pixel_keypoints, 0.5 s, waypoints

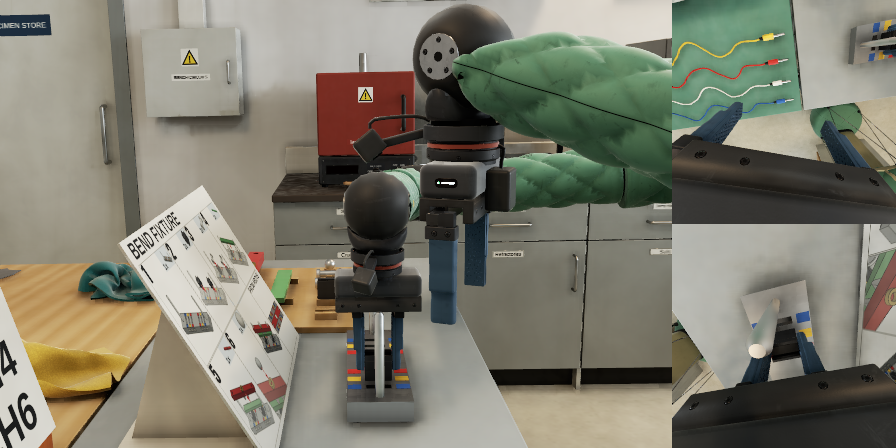R 56 181 928, 2 98 20, -100 1 2, 36. L 115 60 638, 2 98 20, 40 -19 90, 110. Camera 420, -2 -98 -20

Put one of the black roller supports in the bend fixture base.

R540573500549701501533702500 L625402498
